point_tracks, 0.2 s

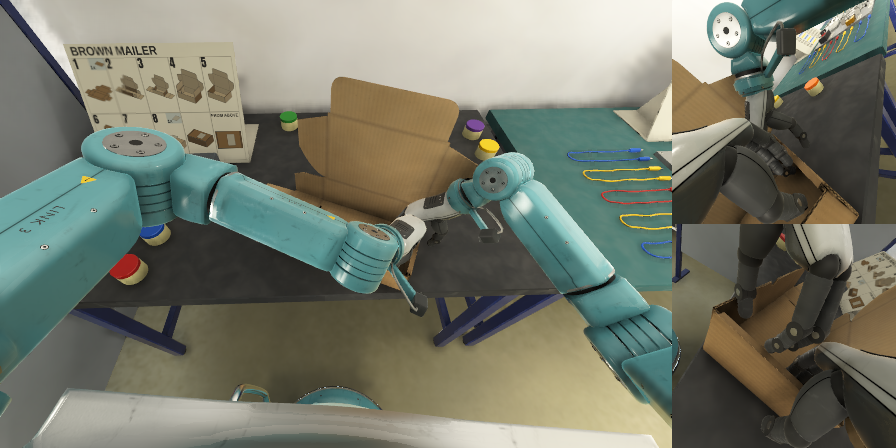R 187 34 604, 13 62 77, -92 -22 33, 38, tips 15 23 124, 22 76 125, 4 76 125. L 131 57 528, 13 45 88, -59 75 -30, 36, tips 15 -21 124, 22 -72 125, 4 -72 125. Base. Head 4 54. Camera 1369, 0 -59 -81
0: (425.7, 201.4, 0.511)
1: (432.2, 241.4, 0.594)
2: (405.7, 235.1, 0.613)
3: (0.015, 0.023, 0.124)
4: (0.022, 0.076, 0.125)
5: (0.004, 0.076, 0.125)
10: (409.2, 224.3, 0.422)
11: (394.8, 263.3, 0.520)
12: (409.5, 240.9, 0.537)
13: (0.015, -0.021, 0.124)
14: (0.022, -0.072, 0.125)
15: (0.004, -0.072, 0.125)
base: (0.000, 0.000, 0.000)
head: (0.067, 0.945)

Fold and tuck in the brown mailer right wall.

0: (426.2, 200.5, 0.511)
1: (432.3, 240.7, 0.594)
2: (406.5, 234.6, 0.613)
3: (0.015, 0.022, 0.125)
4: (0.021, 0.074, 0.125)
5: (0.004, 0.074, 0.125)
10: (409.1, 226.9, 0.431)
11: (393.4, 266.1, 0.527)
12: (408.4, 243.5, 0.546)
14: (0.022, -0.077, 0.126)
15: (0.004, -0.073, 0.125)
